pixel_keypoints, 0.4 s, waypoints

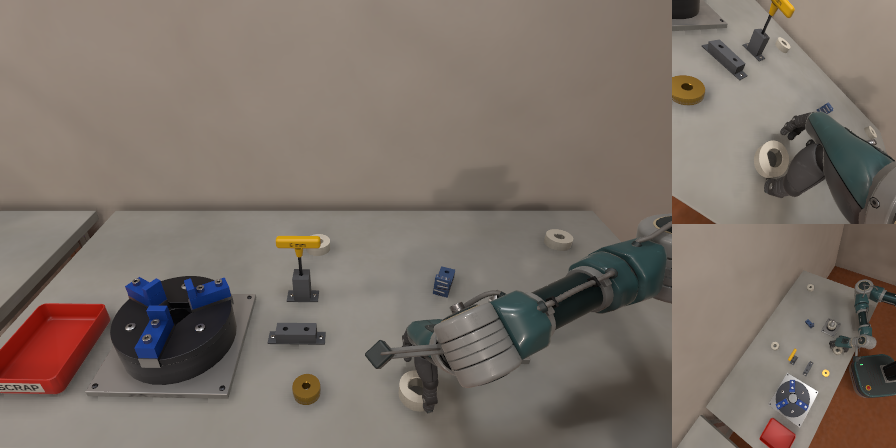R 130 236 639, 2 84 55, -9 -54 83, 74, tips 15 2 125, 24 92 126, 6 91 125, -10 41 66, -21 39 60. Base. Camera 590, -2 -84 -55

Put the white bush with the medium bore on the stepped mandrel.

R589658515586762539577713491t500515500i500485500m500481500r500500500l500500499 B500500500
